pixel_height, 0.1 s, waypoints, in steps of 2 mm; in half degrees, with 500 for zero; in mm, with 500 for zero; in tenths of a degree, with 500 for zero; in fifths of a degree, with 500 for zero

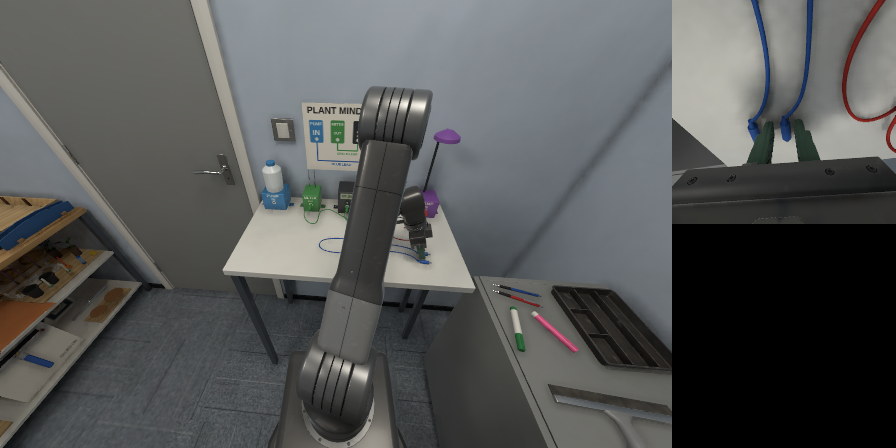R 302 611 561, 36 93 -8, 22 0 98, 24. Base. Head 1 41. Camera 1506, 0 65 76, 100 0 0

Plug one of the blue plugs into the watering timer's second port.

R421251448500500500476 B500499500 E499500
